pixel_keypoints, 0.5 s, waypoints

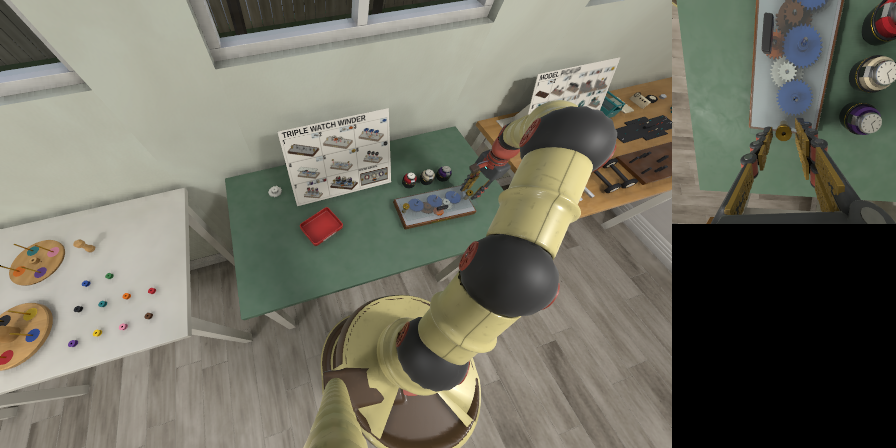R 531 -130 984, 1 47 88, -40 -81 44, 37. Base. Camera 887, 0 -47 -88

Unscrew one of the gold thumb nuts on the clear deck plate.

R649419500635452508632446492 B500501500
